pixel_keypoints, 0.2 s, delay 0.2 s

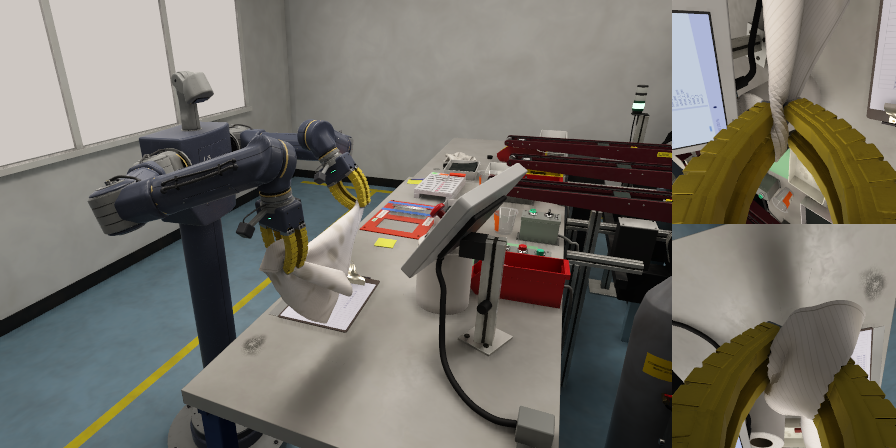R -98 92 982, 12 89 43, -71 -23 66, 1. L 75 -49 1302, 55 83 7, -72 43 55, 1. Camera 1661, -3 -92 -38

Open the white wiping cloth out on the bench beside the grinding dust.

R448482506445558513441553508 L496414503516470505519468509
